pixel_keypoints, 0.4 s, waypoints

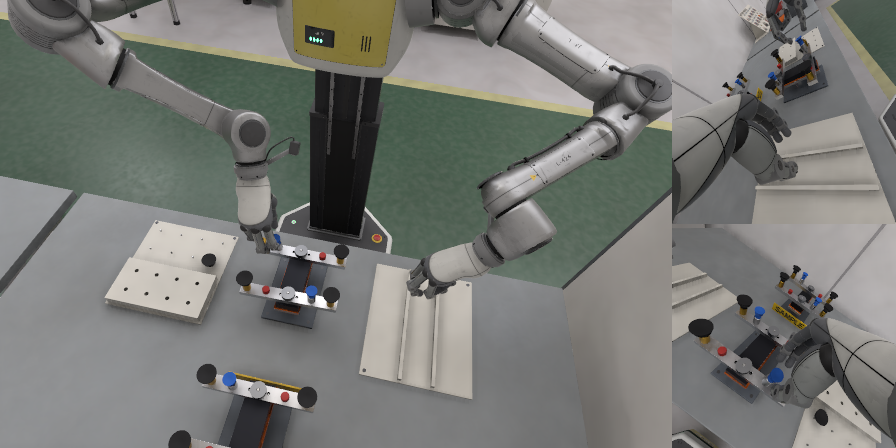R -137 23 858, 10 51 85, -6 86 -51, 35, tips 14 25 134, 26 76 135, 7 76 135, -11 43 71. L 200 129 823, -6 60 80, 98 -11 15, 40, tips 14 -23 134, 26 -79 135, 7 -79 135, -11 -43 71. Base. Camera 860, 5 -60 -80

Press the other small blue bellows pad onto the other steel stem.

R424476516439505512437534516t500500500i500501500m500501500r500500501 L610545500t500500500i500500500m500500500r500500500
